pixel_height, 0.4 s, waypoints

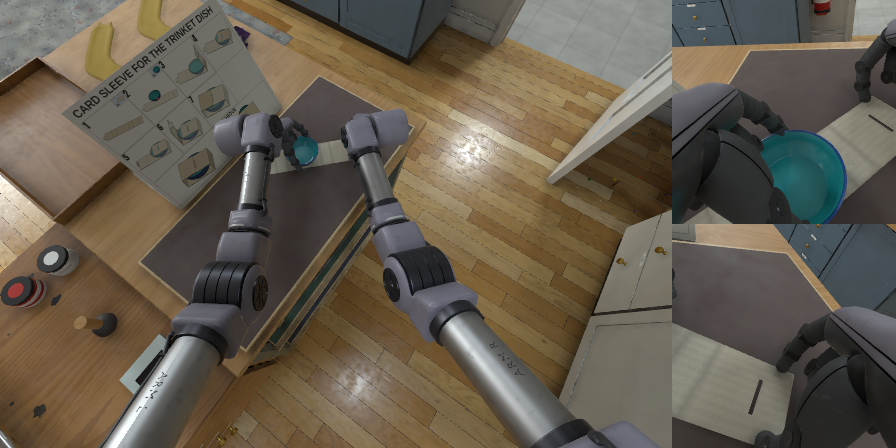R 52 701 504, -17 99 -3, -8 2 100, 35, tips 15 13 122, 24 81 122, 5 45 63, -12 42 56, -28 39 51. L -94 679 474, 42 90 -8, -9 -5 -99, 60, tips 15 5 125, 25 -95 126, 5 -45 63, -12 -43 55, -28 -40 51. Base. Camera 727, 0 93 36, 100 0 0

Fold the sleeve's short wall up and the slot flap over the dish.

R354145026500500500485t503509498i499487498m500500501r500501500l500501499 L303152035500499500485t501487502i499512501m500500500r500500500l500500500 B500500500
